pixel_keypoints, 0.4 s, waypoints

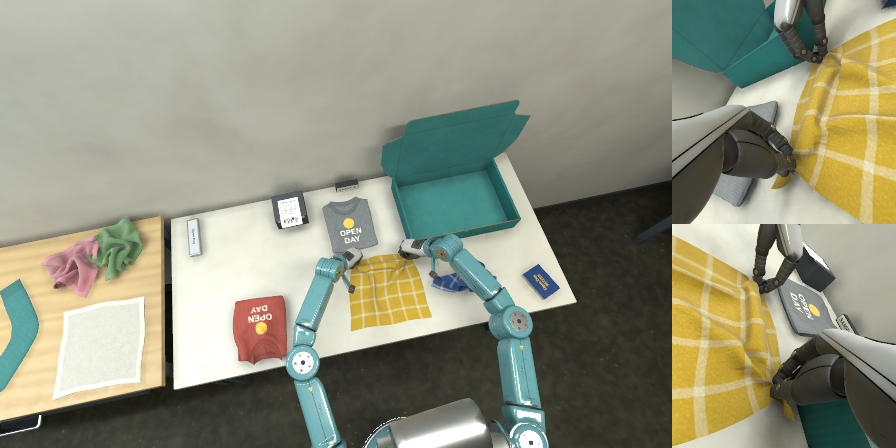R 264 119 1399, 5 42 90, -84 -47 27, 0, tips 16 47 124, 21 60 124, 4 54 125. L 61 152 1396, 6 42 91, -56 76 -32, 0, tips 17 -52 123, 21 -66 124, 5 -50 124. Base. Camera 1344, -5 -42 -90

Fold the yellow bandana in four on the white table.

R574529506574550505569546505t501517493i500493497m501494497 L515544506514564505517558505t500488494i499509498m500504498 B500500500
